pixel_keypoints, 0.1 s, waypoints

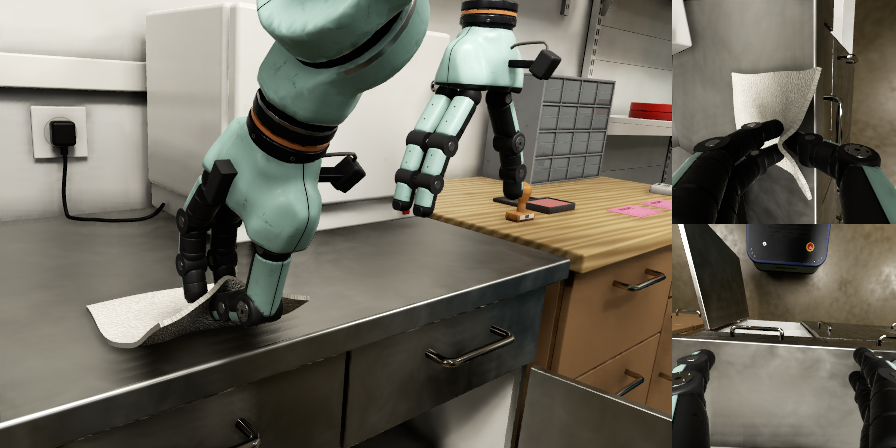R 153 -40 656, -6 97 24, -77 11 -62, 152, tips 0 -92 177, 15 90 178, -15 90 178. L -106 61 507, -40 69 61, 50 72 -49, 0, tips 0 12 174, 15 -10 176, -15 -10 176. Camera 247, 6 -97 -24

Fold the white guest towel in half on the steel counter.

R642288500 L392382582372561544363542548t500494498i500503499m500504499
